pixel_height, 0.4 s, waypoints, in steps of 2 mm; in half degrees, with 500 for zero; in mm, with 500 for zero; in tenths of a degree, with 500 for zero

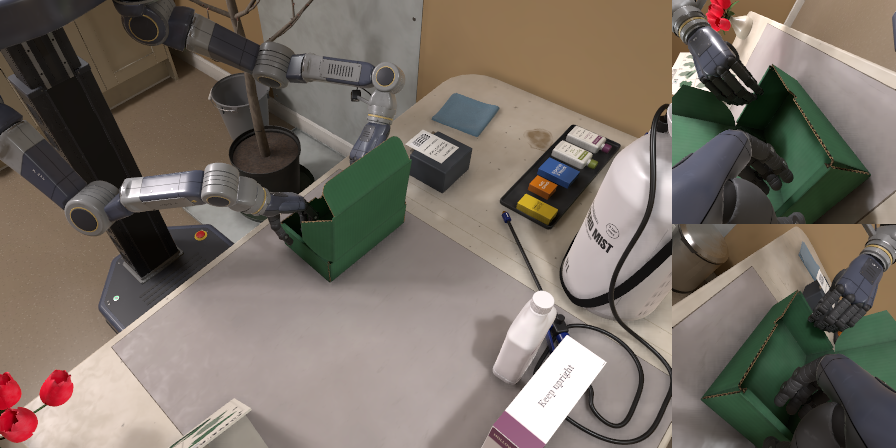R -140 885 719, 23 94 -25, 73 0 68, 31, tips 15 24 124, 21 69 125, 4 70 125, -12 70 122, -27 72 109. L 36 884 880, 24 94 -25, 72 0 69, 31, tips 15 -24 125, 21 -69 126, 4 -70 126, -12 -70 121, -27 -72 109. Base. Camera 1719, -5 76 64, 100 6 0

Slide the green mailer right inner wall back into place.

R246218454515537498501t500500500i500500500m500500500r500500500l500500500 L351149452500461516499t500501500i500500500m500500500r499500501l501500500 B500500500
